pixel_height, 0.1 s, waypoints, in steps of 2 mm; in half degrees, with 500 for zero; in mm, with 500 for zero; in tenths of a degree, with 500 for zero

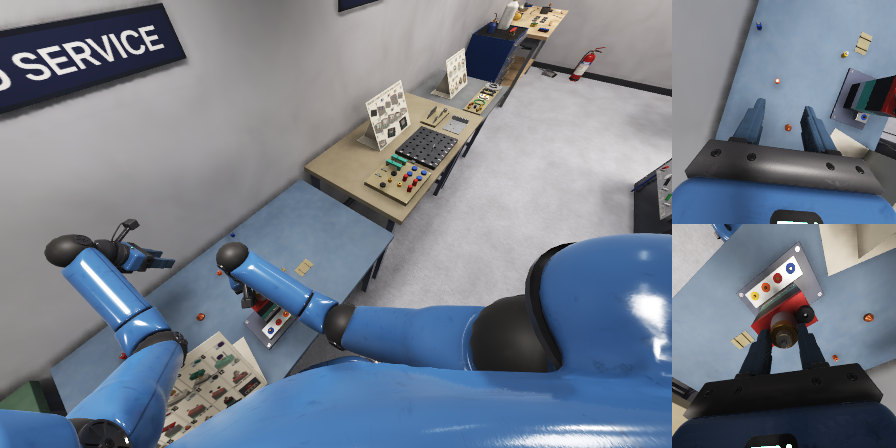R -256 719 265, 0 100 -1, -89 0 -46, 38. L -559 649 340, 20 90 38, 88 0 -48, 51. Base. Camera 1745, 0 80 60, 100 0 0

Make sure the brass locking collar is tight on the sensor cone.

R257288513500498500494 L162258548500501500501 B500500499
